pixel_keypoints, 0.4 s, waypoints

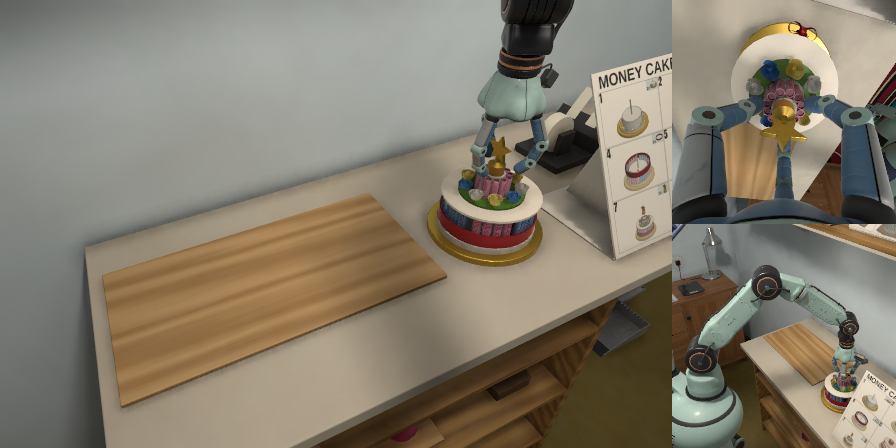R 261 -102 765, 2 77 64, 13 63 -77, 52, tips 0 -34 146, 30 17 147, -29 17 147. Base. Camera 552, -3 -78 -63

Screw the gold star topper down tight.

R688224418661330427679361427t500500500i500500500m500500500 B499500500
